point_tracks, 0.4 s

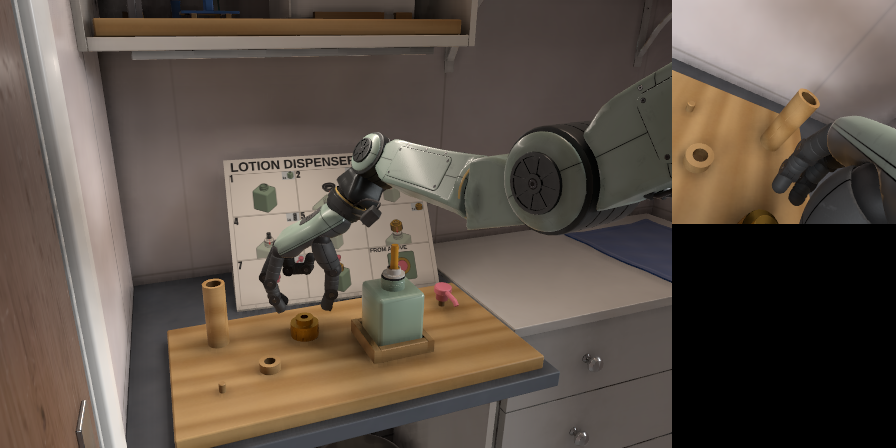R -53 126 862, 2 95 33, -100 -1 9, 55, tips 19 19 149, 31 93 150, 8 94 150, -13 48 79. Base. Camera 497, -1 -94 -34
0: (300.1, 230.7, 0.823)
1: (325.4, 299.6, 0.858)
2: (280.3, 298.4, 0.865)
3: (0.019, 0.019, 0.149)
4: (0.031, 0.093, 0.150)
5: (0.008, 0.094, 0.150)
6: (-0.013, 0.048, 0.079)
base: (0.000, 0.000, 0.000)

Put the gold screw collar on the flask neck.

0: (301.1, 238.6, 0.827)
1: (325.4, 306.7, 0.864)
2: (280.7, 304.8, 0.871)
3: (0.020, 0.019, 0.149)
5: (0.008, 0.093, 0.150)
